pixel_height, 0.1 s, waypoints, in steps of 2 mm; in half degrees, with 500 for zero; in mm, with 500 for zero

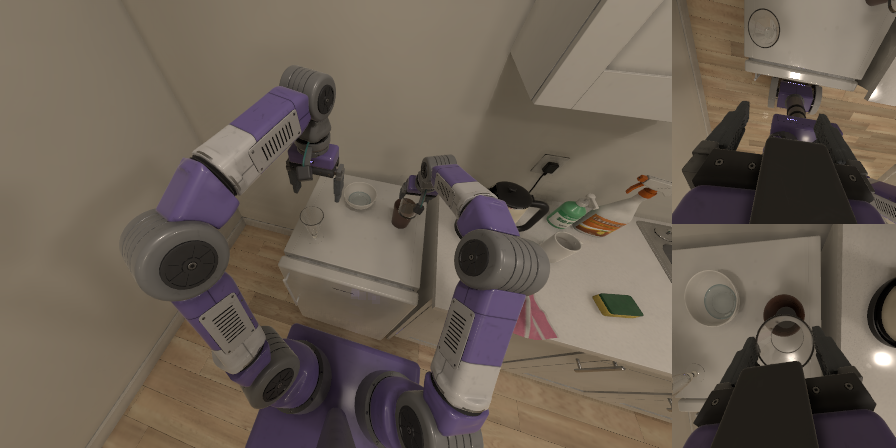R 278 591 543, 7 91 41, 99 0 -16, 78. L -45 396 382, 0 100 0, 96 0 -28, 94. Camera 1659, 0 81 58, 100 0 0

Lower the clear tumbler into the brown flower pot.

R414186534501514499494 L316190632
